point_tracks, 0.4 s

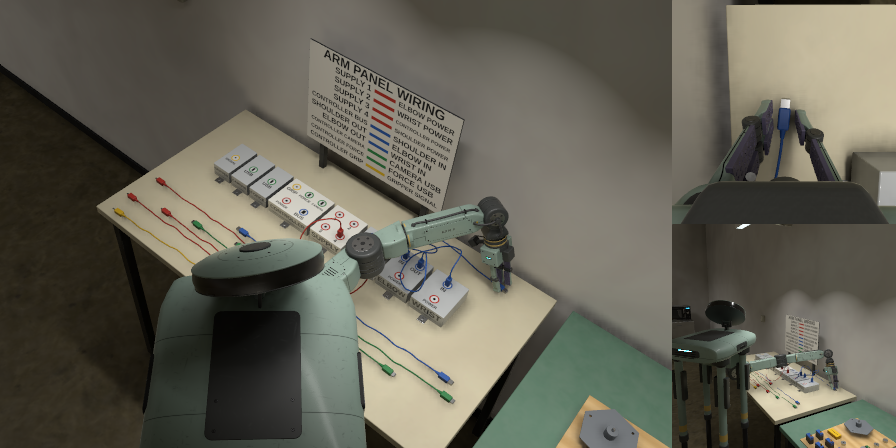R 471 167 1983, 22 80 56, -64 55 -54, 28. Base. Camera 1586, 6 -67 -74
0: (495.6, 248.5, 1.916)
1: (503.6, 276.3, 1.996)
2: (494.9, 286.2, 1.970)
base: (0.000, 0.000, 0.000)

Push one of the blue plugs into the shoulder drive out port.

0: (484.9, 235.7, 1.916)
1: (503.8, 265.9, 1.971)
2: (495.0, 275.9, 1.945)
